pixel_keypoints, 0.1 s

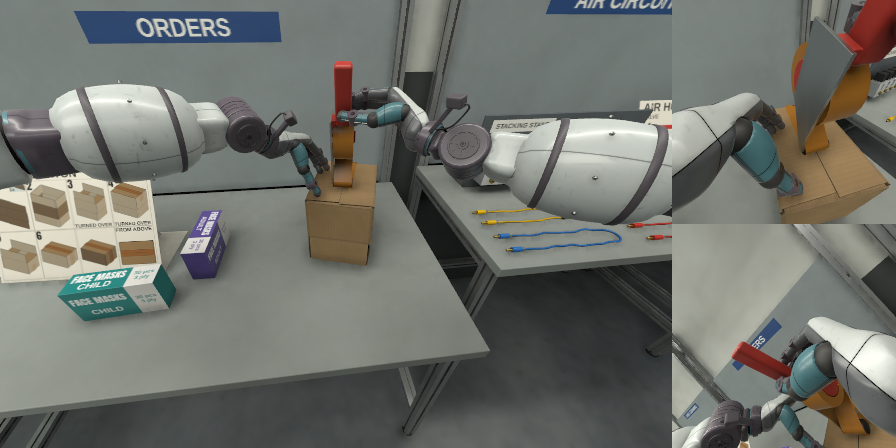R 23 -240 552, -99 -3 16, 12 -81 57, 16, tips 20 41 153, 29 76 154, 6 79 154. L -45 -127 707, 51 68 53, -12 66 -74, 98, tips 22 1 154, 30 -117 155, 6 -117 154. Base. Head 0 38. Camera 568, 0 -79 -62

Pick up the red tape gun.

R568329485509337493510328478t505527490i500483494m501488495 L456374501479449497486413505t499501500i500500500m500500500 B500500500 E501500
